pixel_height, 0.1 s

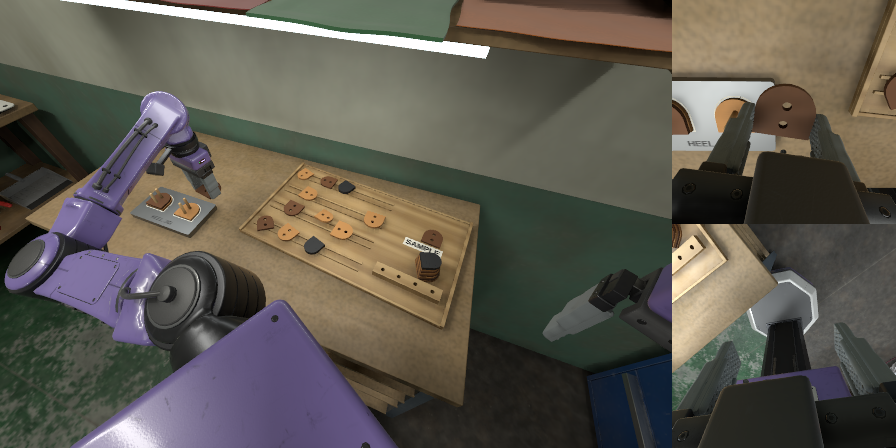R 254 269 51, 0 100 0, 64 0 -77, 94. L -345 499 528, 2 100 0, 85 -1 -53, 56. Base. Head 50 51. Camera 597, 0 78 63, 100 0 0

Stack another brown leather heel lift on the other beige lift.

R621370328 L186185094500482501490 B500500500
